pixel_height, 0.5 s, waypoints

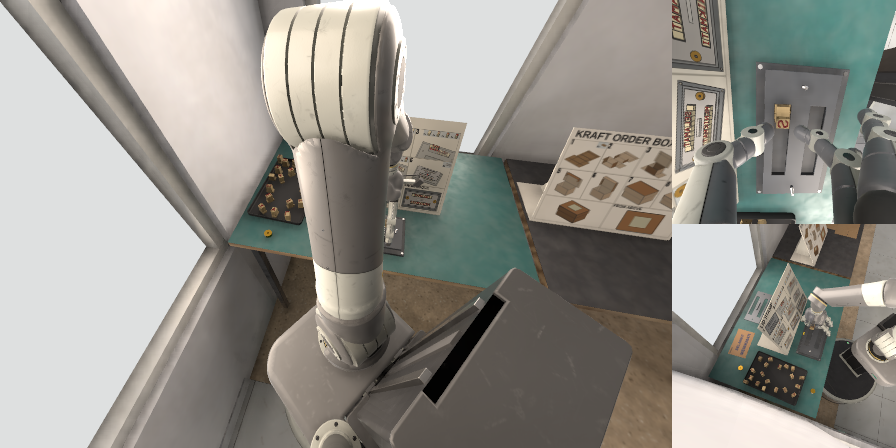R 141 611 483, 5 100 -7, -17 -6 -98, 26, tips 0 -26 176, 30 103 173, 0 23 178, -30 102 173. Base. Head -42 54. Camera 679, 0 81 59, 100 0 0

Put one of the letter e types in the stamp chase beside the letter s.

R352204083500441498502t500499500i500521486m500500500r500522485 B500500500
